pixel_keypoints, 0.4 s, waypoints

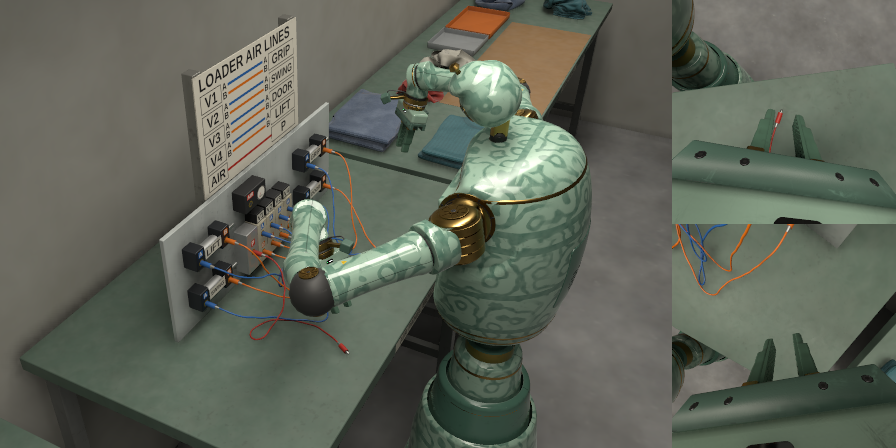R 191 -226 2108, -20 84 51, -31 -54 78, 26. L 10 184 1672, 35 93 15, -75 37 -55, 26. Base. Camera 1234, 1 -82 -57

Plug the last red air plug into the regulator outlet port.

R576324500 L488606544495681540511670538 B500500500
